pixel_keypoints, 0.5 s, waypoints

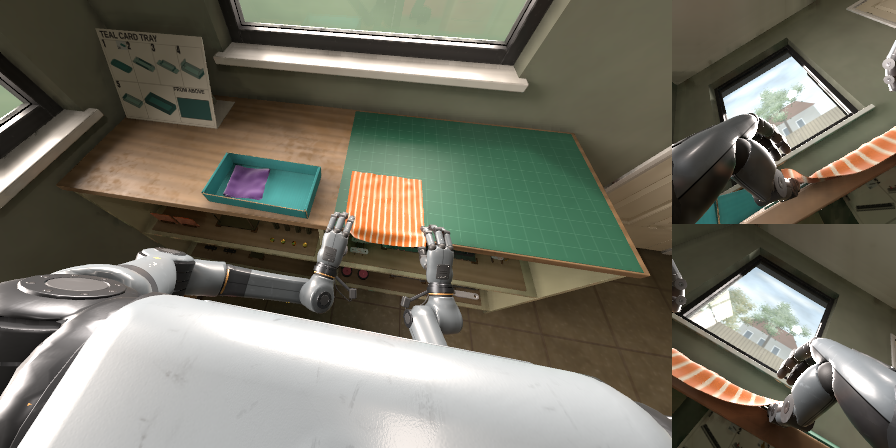R 259 39 658, -2 -61 79, 6 -79 -61, 37, tips 17 19 123, 26 73 125, 6 73 124, -15 73 121. L 36 6 674, 32 -57 76, -7 78 62, 36, tips 16 -21 124, 26 -74 124, 6 -74 124, -15 -73 121. Base. Head 10 60. Camera 1422, 0 -50 -87

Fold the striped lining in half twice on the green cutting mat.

R602565500585526493588510508t500506500i498488500m500490500r502488499 L498541500510509494512493507t500493500i500508500m500508500r500510500 B500500500 E499500
